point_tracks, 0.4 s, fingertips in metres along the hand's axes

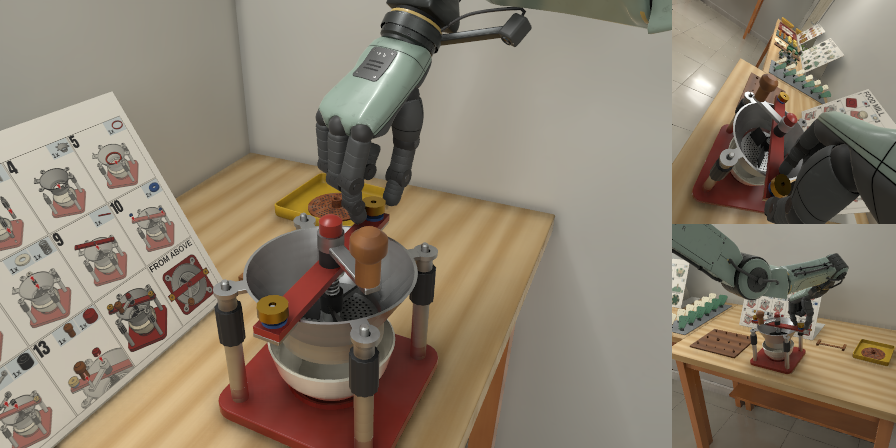R 42 -26 637, 1 86 50, -73 35 -59, 19, tips 20 30 149, 20 82 150, 8 52 89, -13 49 80. Base. Camera 482, -2 -87 -50
0: (376.1, 90.5, 0.577)
1: (385.9, 192.8, 0.649)
2: (361.3, 204.6, 0.626)
3 thumb: (0.020, 0.030, 0.149)
4 index: (0.020, 0.082, 0.150)
5 middle: (0.008, 0.052, 0.089)
6 ring: (-0.013, 0.049, 0.080)
base: (0.000, 0.000, 0.000)

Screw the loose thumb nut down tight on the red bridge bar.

0: (374.8, 88.2, 0.577)
1: (381.7, 190.0, 0.651)
2: (364.8, 204.1, 0.623)
3 thumb: (0.020, 0.029, 0.149)
4 index: (0.020, 0.083, 0.150)
6 ring: (-0.014, 0.049, 0.079)
